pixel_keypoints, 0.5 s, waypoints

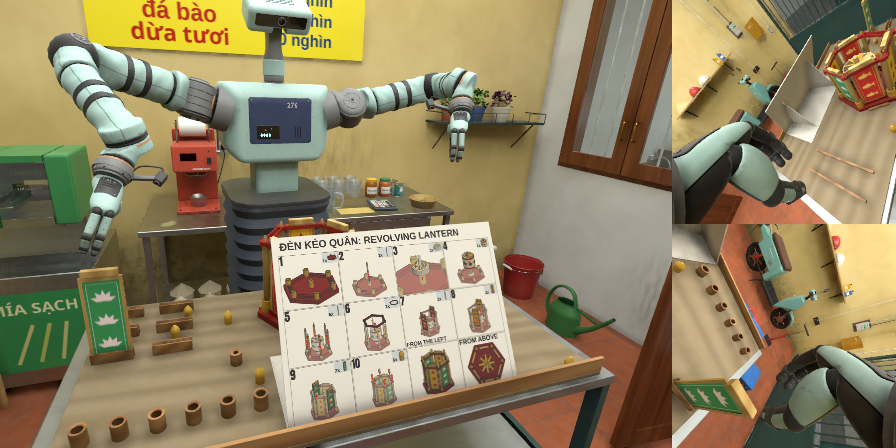R -410 34 672, -38 91 15, 33 28 -90, 33, tips 13 17 104, 18 62 105, 3 62 105. L 305 -177 1029, -3 94 33, 12 -32 94, 29, tips 12 -19 104, 17 -60 106, 3 -60 105. Base. Camera 510, 3 -94 -33

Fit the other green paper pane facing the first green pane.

R283448510265535512259553506t500500500i500500500m500500500 L621326500614395497617400504t500500500i500500500m500501500 B500500500
